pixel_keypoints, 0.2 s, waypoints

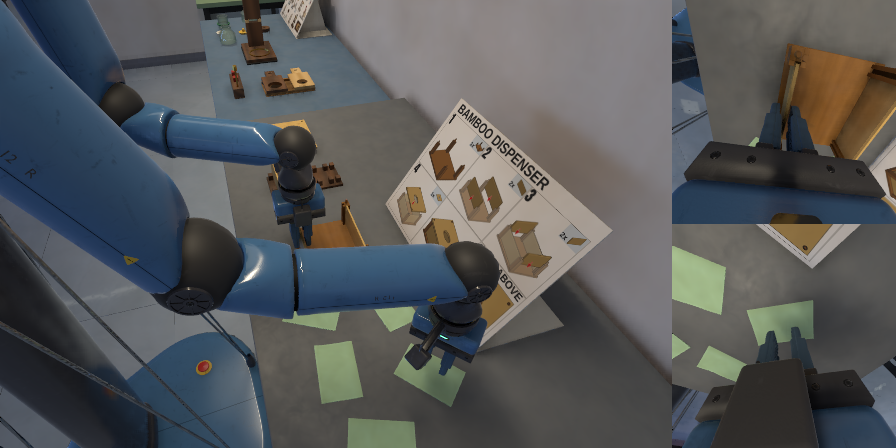R 163 221 648, 0 72 69, 86 35 -37, 22. L -72 31 840, 0 72 69, 96 -18 20, 14. Base. Camera 657, 0 -72 -69

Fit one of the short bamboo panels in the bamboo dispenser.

R613639499 L461447488474511490455517489 B500500500
